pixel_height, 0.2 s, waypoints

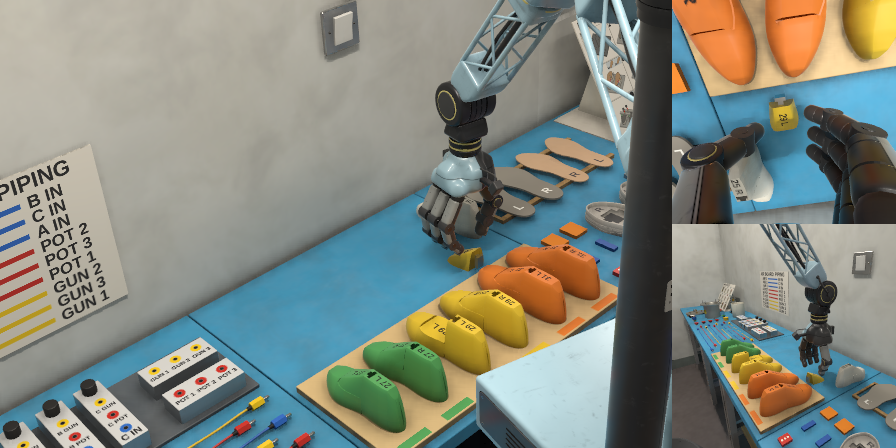R 159 999 1546, -3 100 -1, -88 -3 -48, 58, tips 0 -39 176, 30 34 178, 0 43 178, -30 44 178. Camera 1067, -5 53 85, 100 9 0

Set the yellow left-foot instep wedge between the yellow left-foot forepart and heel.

R464235058500500500501t500500500i500500500m500500500r500500500
